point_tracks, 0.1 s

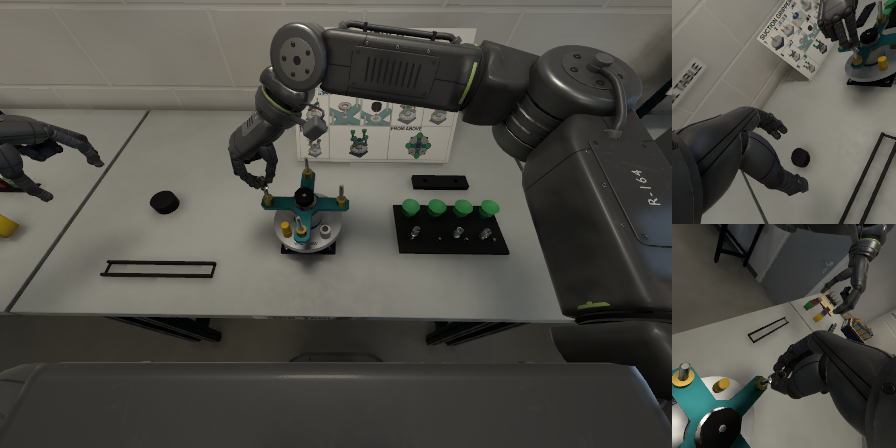R -128 -78 430, 0 54 84, -97 22 -14, 7, tips 12 30 105, 20 50 106, 5 50 106, -8 35 50, -18 34 45. L -398 -71 367, 0 54 84, -42 76 -49, 64, tips 12 -1 105, 20 -78 105, 5 -78 105, -9 -34 56, -18 -33 50. Base. Head 0 57. Camera 493, 0 -54 -84
0: (238.7, 115.6, 0.329)
1: (269.1, 176.6, 0.431)
2: (253.5, 179.6, 0.428)
3: (0.012, 0.030, 0.105)
4: (0.020, 0.050, 0.106)
5: (0.005, 0.050, 0.106)
6: (-0.008, 0.035, 0.050)
7: (-0.018, 0.034, 0.045)
10: (-32.8, 97.1, 0.267)
11: (39.7, 195.1, 0.347)
12: (93.7, 157.4, 0.388)
13: (0.012, -0.001, 0.105)
14: (0.020, -0.078, 0.105)
15: (0.005, -0.078, 0.105)
16: (-0.009, -0.034, 0.056)
17: (-0.018, -0.033, 0.050)
base: (0.000, 0.000, 0.000)
head: (0.001, 0.999)

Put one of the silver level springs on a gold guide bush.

0: (240.2, 120.0, 0.334)
1: (267.9, 179.6, 0.437)
2: (256.5, 181.7, 0.434)
3: (0.013, 0.037, 0.103)
4: (0.019, 0.047, 0.105)
5: (0.005, 0.047, 0.104)
6: (-0.008, 0.035, 0.049)
10: (-32.8, 97.0, 0.266)
11: (39.6, 195.2, 0.347)
12: (93.9, 157.2, 0.388)
14: (0.019, -0.078, 0.105)
